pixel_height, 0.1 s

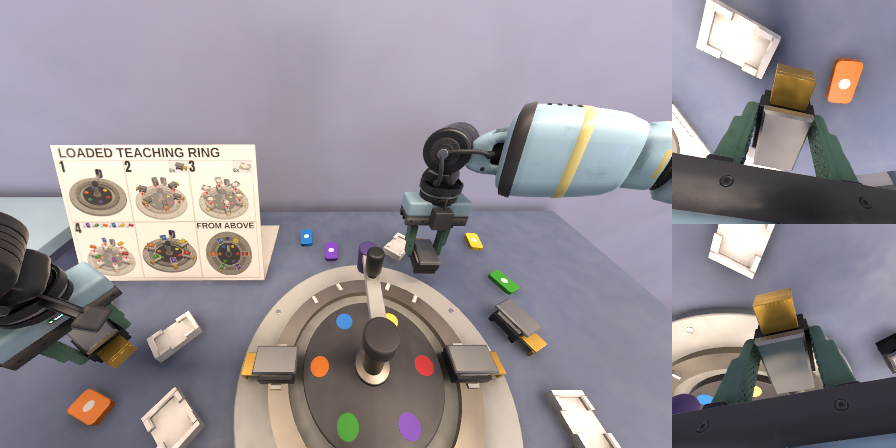R 183 351 320, -1 99 -14, 100 1 -1, 47. L -364 361 143, -13 99 6, -46 -1 -89, 47. Base. Head 0 41. Camera 448, 0 66 75, 100 0 0

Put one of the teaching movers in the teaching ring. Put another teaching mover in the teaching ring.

R414260097499533500491 L118328096501466500491 B500500500 E501500
